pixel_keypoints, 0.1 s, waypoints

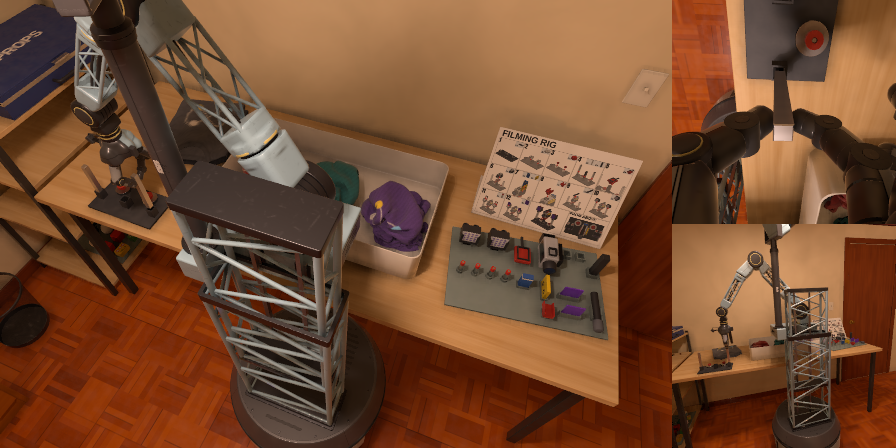R -621 -144 1355, 1 58 82, 38 -76 53, 10, tips 0 -19 175, 30 94 176, 0 14 177, -30 102 174. Base. Camera 1181, 0 -61 -79

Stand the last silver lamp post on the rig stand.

R286389503298434505302428501t500512495i500500500m500480491r500506495 B500500501
